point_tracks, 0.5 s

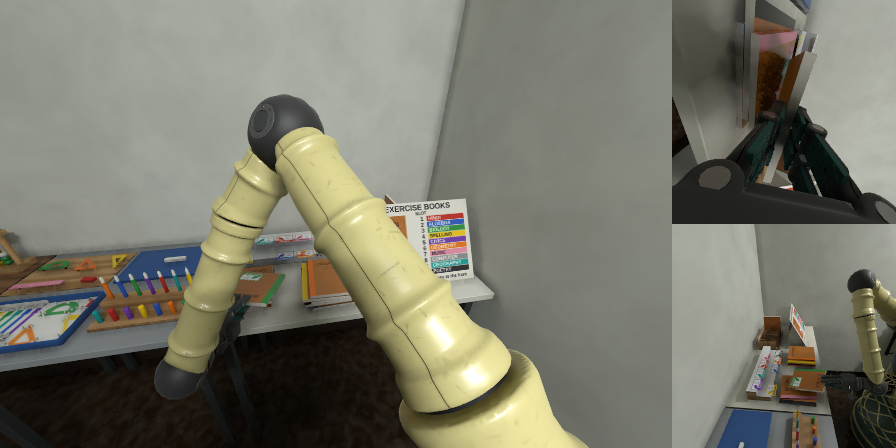R -274 225 681, 9 -26 96, 4 -96 -26, 11. Base. Head -29 28. Camera 606, 0 -88 -47
0: (214.7, 331.0, 0.565)
1: (239.2, 306.6, 0.685)
2: (238.5, 297.1, 0.676)
base: (0.000, 0.000, 0.000)
head: (-0.505, 0.490)

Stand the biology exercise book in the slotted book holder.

0: (238.7, 270.3, 0.597)
1: (261.1, 262.1, 0.716)
2: (262.6, 255.9, 0.714)
